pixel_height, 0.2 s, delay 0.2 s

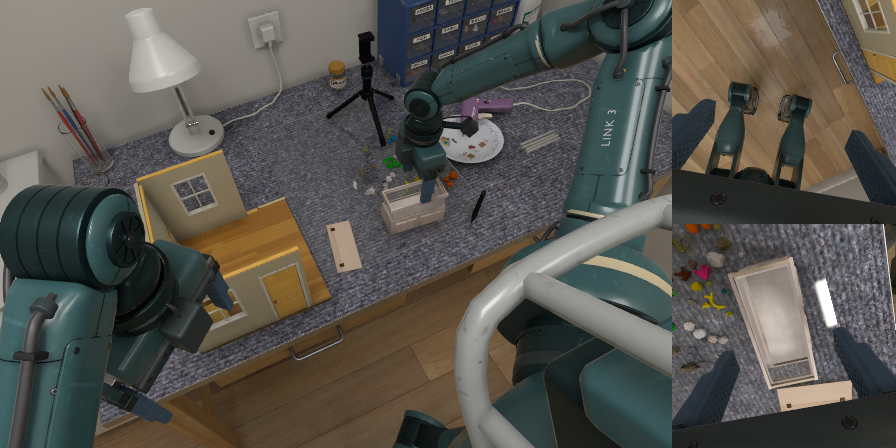R 114 677 587, -1 100 -1, 29 -1 -96, 80. L -176 420 152, 0 100 0, 36 0 93, 110. Camera 810, -6 81 58, 100 7 0

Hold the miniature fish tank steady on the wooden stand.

R415188104500499500500 L191351390
